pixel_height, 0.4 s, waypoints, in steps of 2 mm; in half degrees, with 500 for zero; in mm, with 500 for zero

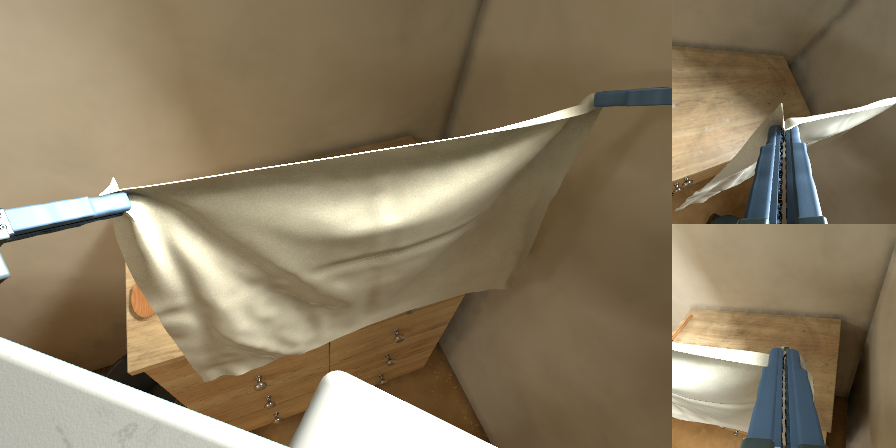R 343 285 422, -54 52 66, 83 24 50, 2. L -211 286 241, 49 52 69, 77 -64 -7, 3. Camera 1624, 1 79 61, 100 -1 0

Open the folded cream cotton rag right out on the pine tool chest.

R602107662494500495498 L116214662492498502501
